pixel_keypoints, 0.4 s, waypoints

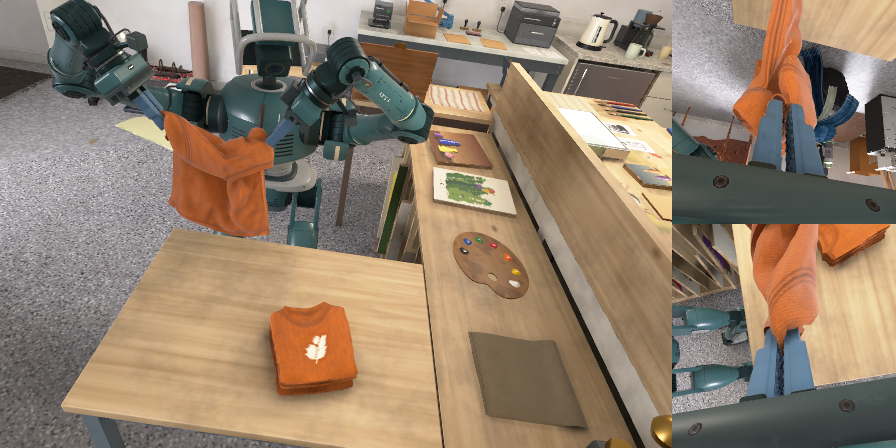R -340 -201 834, 51 70 50, -8 61 -79, 3. L -122 -168 832, -69 53 49, -9 60 -79, 5. Base. Camera 802, 12 -78 -61

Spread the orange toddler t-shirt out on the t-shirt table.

R280262497330338500324348494 L478306497436374494439364500 B500500500
